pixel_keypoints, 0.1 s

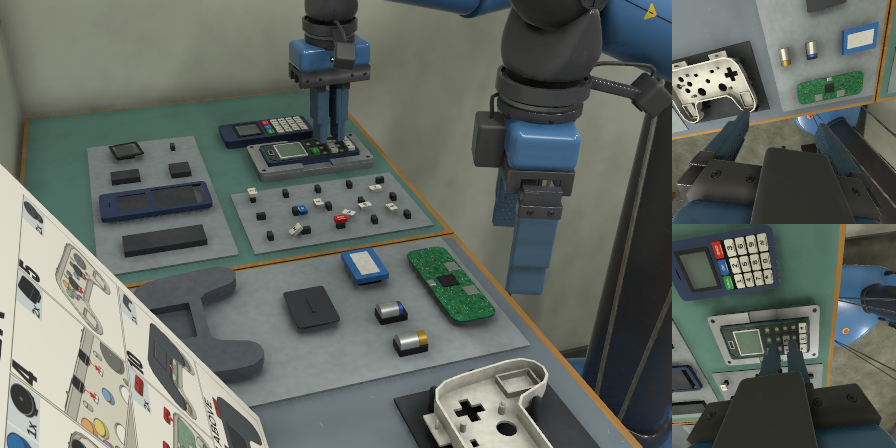R -10 -126 996, -1 86 52, 92 -19 33, 14. L 155 17 631, -1 86 52, 8 -51 85, 94. Camera 448, 1 -86 -51

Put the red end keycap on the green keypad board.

R494235485480372483505363489 L699333500
